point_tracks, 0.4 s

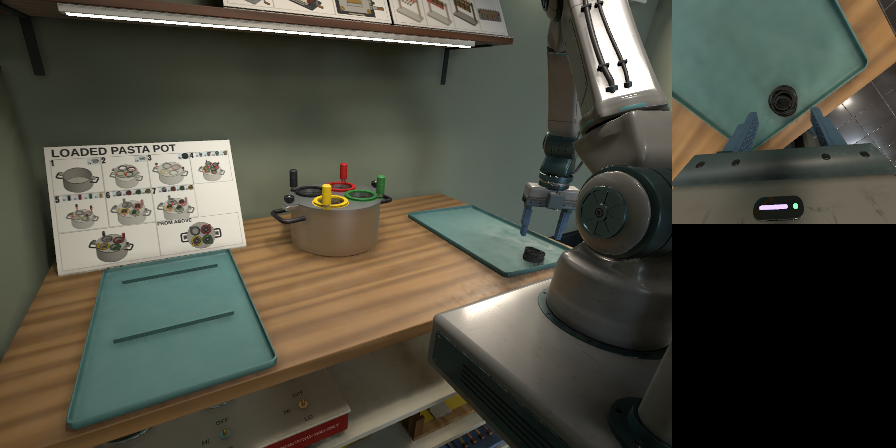R 518 21 890, -2 92 38, 97 11 -22, 68. Base. Camera 1308, 2 -92 -38
0: (552.1, 185.6, 0.844)
1: (520.9, 229.4, 0.900)
2: (559.2, 233.5, 0.881)
base: (0.000, 0.000, 0.000)

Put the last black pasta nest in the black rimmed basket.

0: (550.5, 189.4, 0.849)
1: (519.5, 232.7, 0.904)
2: (557.6, 236.9, 0.885)
